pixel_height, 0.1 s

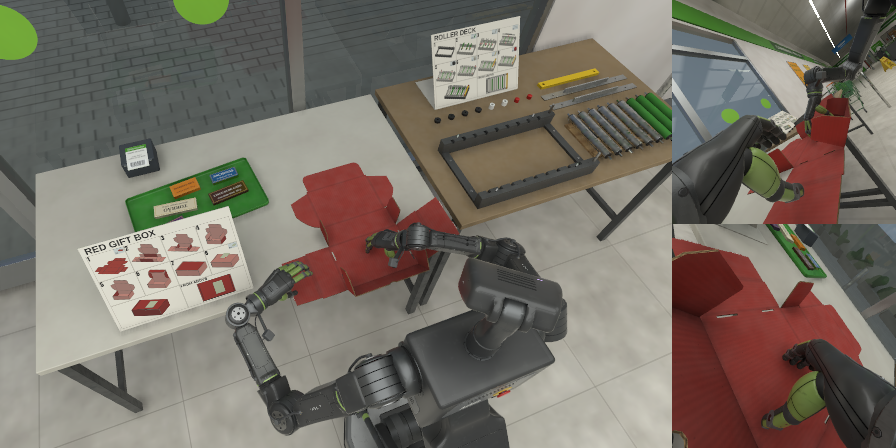R 181 1299 735, 4 100 -2, -80 5 60, 87, tips 15 -4 124, 21 98 126, 4 98 125, -12 98 122, -28 98 106. L -81 1226 598, 55 67 49, -50 74 -45, 71, tips 15 -4 125, 21 -90 125, 4 -90 125, -12 -91 122, -28 -92 108. Base. Camera 1319, 2 83 55, 100 -2 0

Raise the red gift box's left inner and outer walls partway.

R380259004495499495507t500501500i500500500m502515500r500500500l500500500 L292294041504500495501t500500500i500500500m500500500r500500500l500500500 B500500500
